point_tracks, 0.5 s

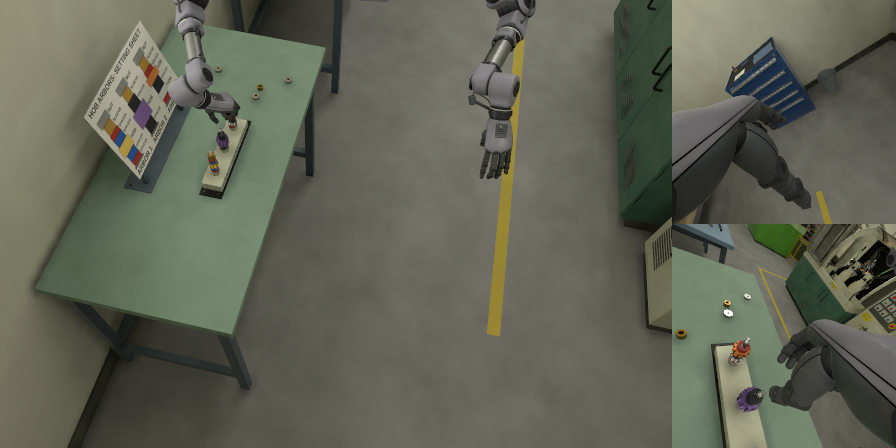R -369 -350 1880, -3 49 87, 85 -45 29, 35, tips 14 22 124, 23 72 126, 5 72 125, -11 40 66, -27 38 59. L 441 -193 1708, -3 50 87, 5 -87 50, 96, tips 15 12 123, 26 -105 124, 5 -106 125, -16 -106 122, -40 -102 103. Base. Camera 1677, 3 -50 -87
0: (216.8, 90.5, 1.776)
1: (214.6, 119.3, 1.872)
2: (229.8, 112.7, 1.888)
3: (0.014, 0.022, 0.124)
4: (0.023, 0.072, 0.126)
5: (0.005, 0.072, 0.125)
6: (-0.011, 0.040, 0.066)
7: (-0.027, 0.038, 0.059)
10: (494.3, 132.4, 1.604)
11: (481.8, 142.4, 1.737)
12: (484.9, 174.0, 1.679)
13: (0.015, 0.012, 0.123)
14: (0.026, -0.105, 0.124)
15: (0.005, -0.106, 0.125)
16: (-0.016, -0.106, 0.122)
17: (-0.040, -0.102, 0.103)
base: (0.000, 0.000, 0.000)

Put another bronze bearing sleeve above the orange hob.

0: (216.9, 90.4, 1.777)
1: (214.7, 119.3, 1.873)
2: (229.9, 112.6, 1.889)
4: (0.022, 0.072, 0.125)
6: (-0.012, 0.040, 0.065)
10: (494.4, 132.3, 1.604)
11: (481.9, 142.3, 1.737)
12: (485.0, 173.9, 1.679)
base: (-0.082, 0.065, -0.259)
